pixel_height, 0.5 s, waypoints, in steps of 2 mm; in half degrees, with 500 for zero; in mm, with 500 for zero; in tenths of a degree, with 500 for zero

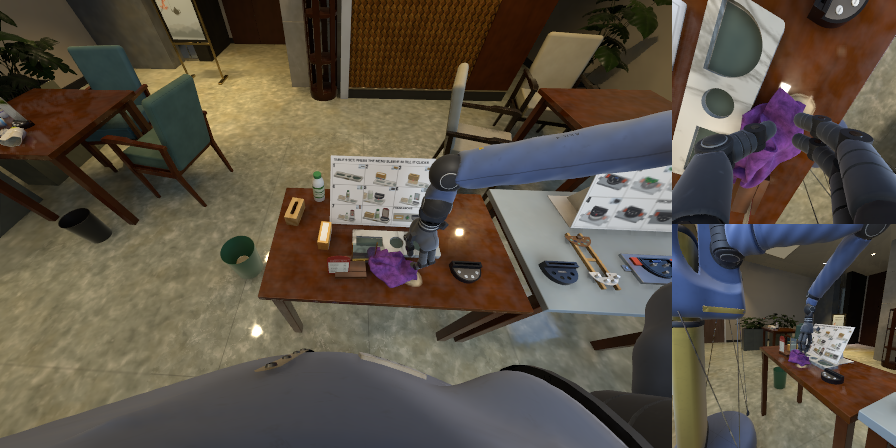R 279 723 388, 3 100 -7, 32 -8 -94, 21, tips 0 -22 177, 15 22 178, -15 22 178. Base. Camera 1589, 0 80 60, 100 0 0

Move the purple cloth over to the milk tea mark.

R418256423497423496481t500511500i500491500m500491500 B500500500
